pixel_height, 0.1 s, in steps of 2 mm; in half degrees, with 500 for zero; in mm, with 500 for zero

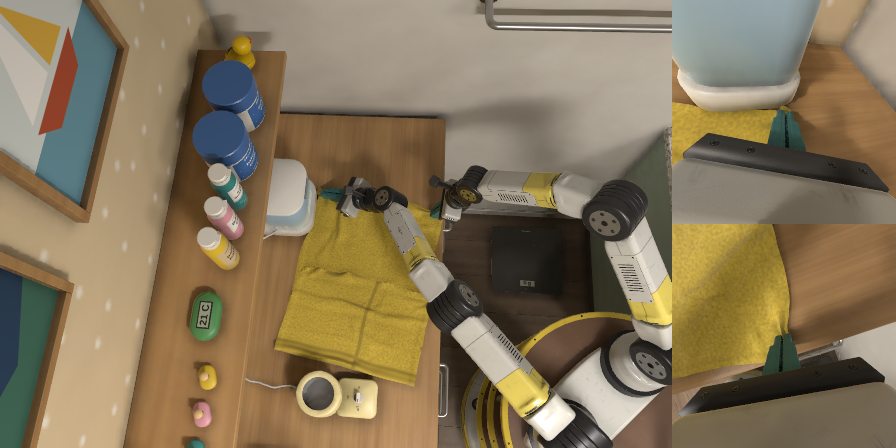R 161 1630 587, -30 95 6, 20 0 98, 2. L -164 1628 659, -73 59 35, 43 0 90, 2. Camera 2526, -8 94 32, 100 8 0

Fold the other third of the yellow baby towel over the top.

R434212450500500500498 L325193451499500499498
